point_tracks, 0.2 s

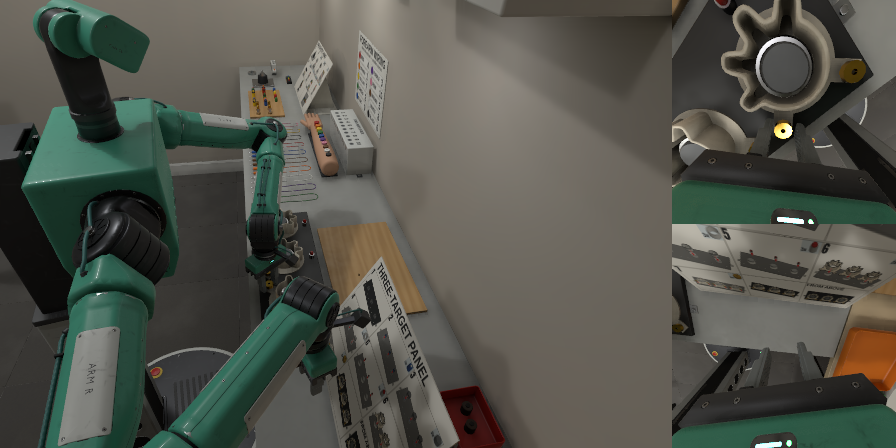R -48 287 764, -4 78 62, 48 56 -67, 38. L -194 173 1182, -3 78 62, -67 44 -59, 32. Base. Camera 900, 3 -78 -62
0: (309.4, 337.6, 0.689)
1: (302.8, 364.2, 0.784)
2: (316.4, 389.7, 0.745)
10: (264.7, 252.3, 1.108)
11: (260.7, 287.7, 1.167)
12: (274.6, 278.2, 1.198)
base: (0.000, 0.000, 0.000)

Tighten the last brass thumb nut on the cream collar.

0: (309.5, 337.7, 0.690)
1: (302.9, 364.2, 0.784)
2: (316.5, 389.7, 0.745)
10: (264.7, 252.3, 1.108)
11: (264.0, 289.4, 1.163)
12: (271.2, 276.7, 1.202)
